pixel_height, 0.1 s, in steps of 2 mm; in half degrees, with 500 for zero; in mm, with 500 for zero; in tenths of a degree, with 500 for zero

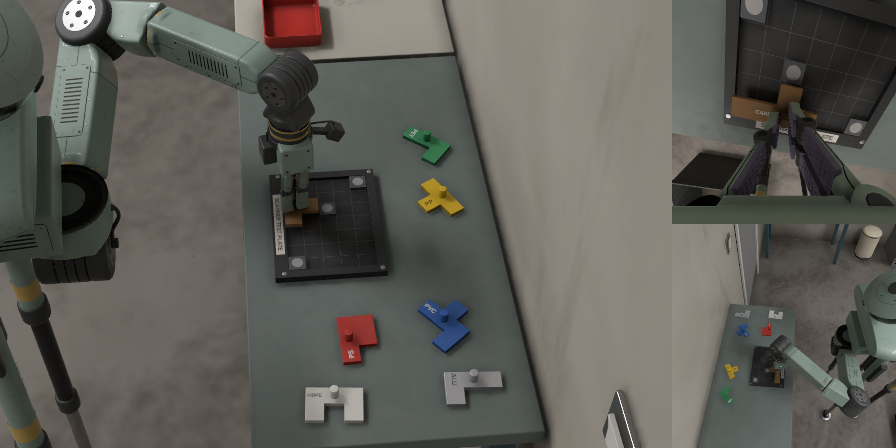R -70 1315 1220, 0 100 0, 29 0 -96, 10. Base. Camera 2262, 0 75 66, 100 0 0

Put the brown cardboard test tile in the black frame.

R292196472500499500497 B500500500
